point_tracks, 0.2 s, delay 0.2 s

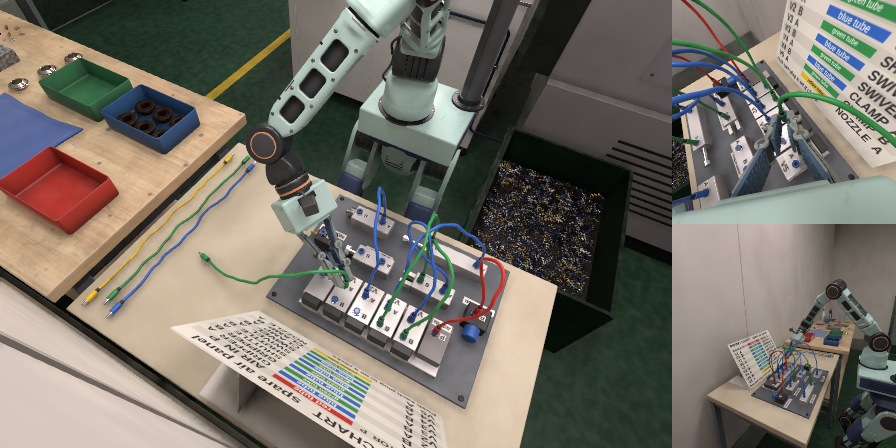R 9 97 733, 43 85 29, -76 52 -39, 11. Base. Camera 1651, 4 -57 -82
0: (311.4, 220.2, 0.698)
1: (345.4, 268.9, 0.739)
2: (333.4, 277.9, 0.727)
base: (0.000, 0.000, 0.000)

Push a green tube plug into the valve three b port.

0: (324.1, 240.8, 0.707)
1: (355.0, 289.5, 0.746)
2: (347.4, 295.6, 0.738)
